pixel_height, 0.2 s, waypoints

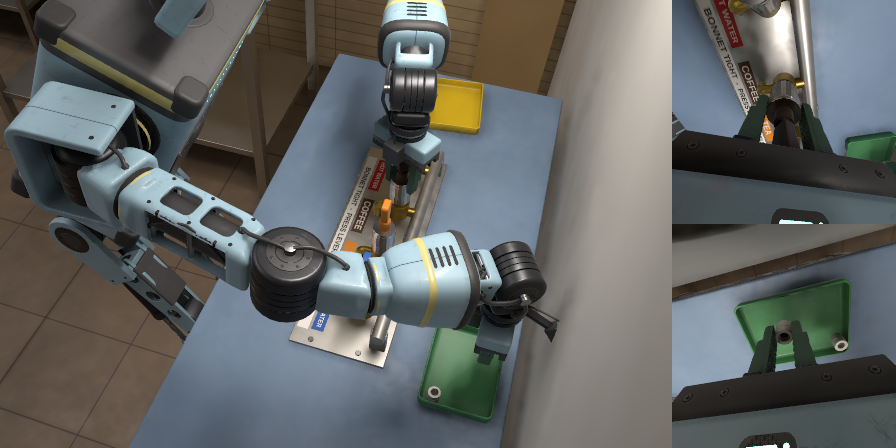R 246 965 532, 0 100 0, -32 0 -95, 19. L 124 901 843, -1 100 0, 73 0 -68, 39. Base. Camera 1033, 0 77 63, 100 0 0

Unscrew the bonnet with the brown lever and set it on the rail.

R486349068500500500490 L401177136500500500491
